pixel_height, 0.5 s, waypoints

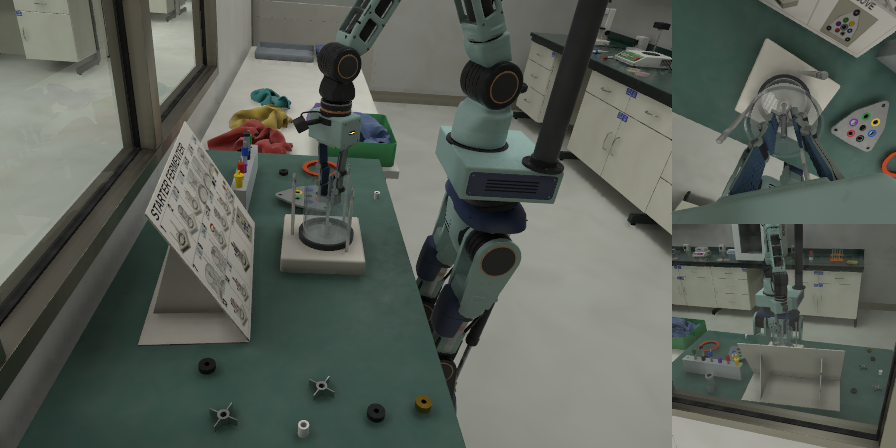R 23 489 983, 0 100 0, -74 0 68, 25. Base. Camera 642, 4 50 87, 100 -8 0

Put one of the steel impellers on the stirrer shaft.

R326212102500500500475
